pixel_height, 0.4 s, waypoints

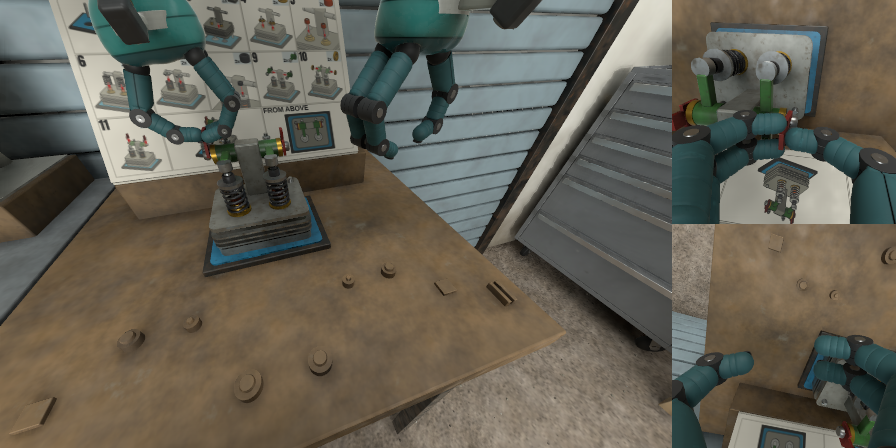R 73 97 252, 0 100 0, -80 0 -61, 47, tips 0 -33 129, 12 31 131, -12 31 131. L -167 106 293, 12 99 3, -95 12 -30, 0, tips 0 9 127, 12 -6 130, -12 -6 130. Base. Head -17 40. Camera 252, 0 64 77, 100 0 0

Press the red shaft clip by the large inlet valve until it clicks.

R399147155500500500499t500500500i500500500m500500500 L209149136499500500500t500496500i500504499m500504499 B500500500 E501500
